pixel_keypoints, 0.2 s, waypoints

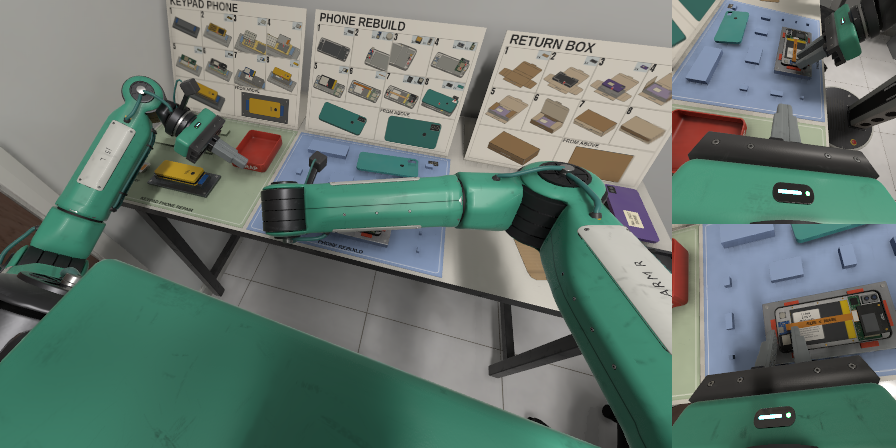R -40 -33 633, 17 -6 98, 96 23 -16, 22. L -213 -140 634, 79 51 34, -27 79 -55, 0. Base. Camera 534, 0 -58 -81

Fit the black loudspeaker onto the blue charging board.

R466477500475473500489478501 L354356500402411497408400503 B500500500
